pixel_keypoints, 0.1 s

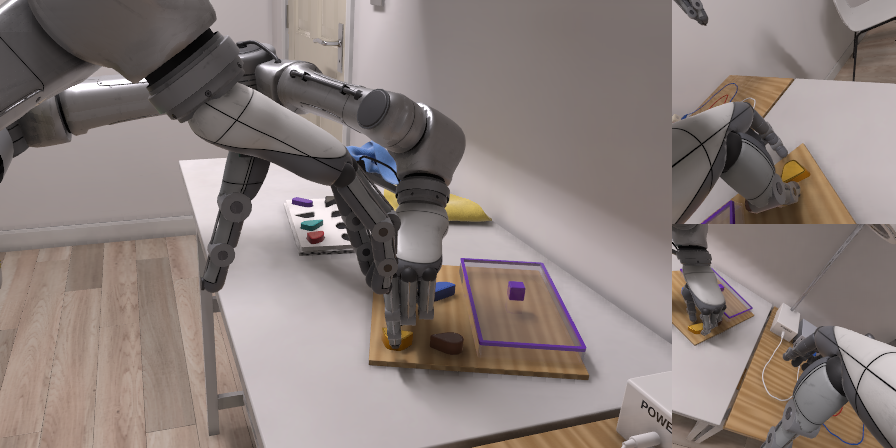R -32 34 492, -3 93 37, 99 -3 14, 104, tips 9 -10 133, 25 112 135, 7 113 135, -11 113 131. L 74 123 780, -3 94 33, 17 -33 93, 21, tips 14 -25 134, 16 -77 135, 7 -47 80, -11 -44 71. Base. Camera 1235, 2 -93 -37

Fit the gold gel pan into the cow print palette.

R458333500i500500500r500500500 L566519504561647501558667506t500500500i500501500m500500500r500500500 B500500500
